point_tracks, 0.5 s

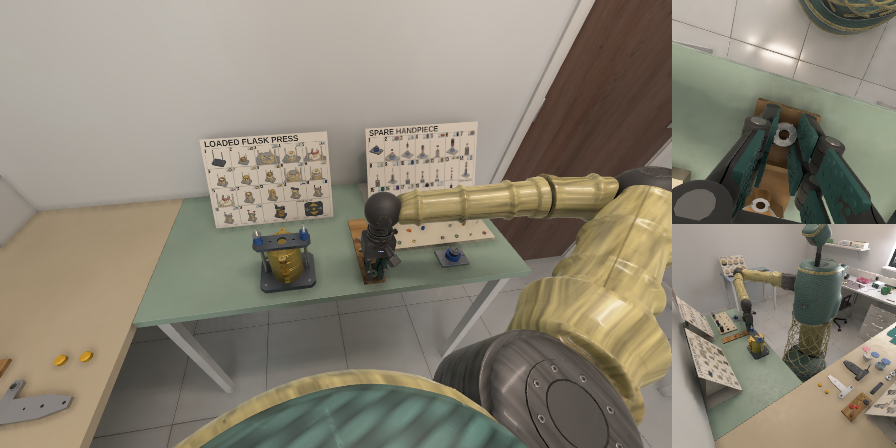R 110 135 774, 1 72 69, -99 10 -10, 20. Base. Head -33 44. Camera 1450, 0 -72 -70
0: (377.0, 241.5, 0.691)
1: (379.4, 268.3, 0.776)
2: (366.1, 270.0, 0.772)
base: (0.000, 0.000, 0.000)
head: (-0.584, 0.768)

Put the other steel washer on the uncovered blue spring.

0: (377.9, 237.8, 0.681)
1: (376.9, 265.7, 0.765)
2: (370.1, 266.6, 0.763)
head: (-0.581, 0.768)
